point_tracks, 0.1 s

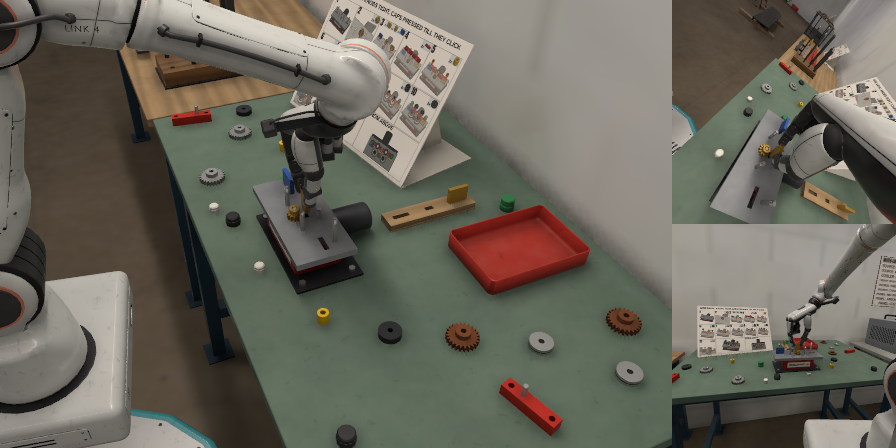R -51 -58 1065, -1 77 63, -39 -58 71, 7, tips 22 46 176, 22 86 178, 10 64 89, -15 61 79, -31 59 72. Base. Camera 755, 0 -77 -64
0: (302.5, 125.6, 0.989)
1: (307.3, 192.9, 1.055)
2: (301.4, 183.9, 1.075)
3: (0.022, 0.046, 0.176)
4: (0.022, 0.086, 0.178)
5: (0.010, 0.064, 0.089)
6: (-0.015, 0.061, 0.079)
7: (-0.031, 0.059, 0.072)
base: (0.000, 0.000, 0.000)

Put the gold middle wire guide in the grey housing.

0: (302.4, 127.5, 0.992)
1: (306.4, 193.2, 1.061)
2: (302.1, 186.7, 1.075)
3: (0.024, 0.065, 0.171)
4: (0.025, 0.067, 0.172)
7: (-0.030, 0.059, 0.072)
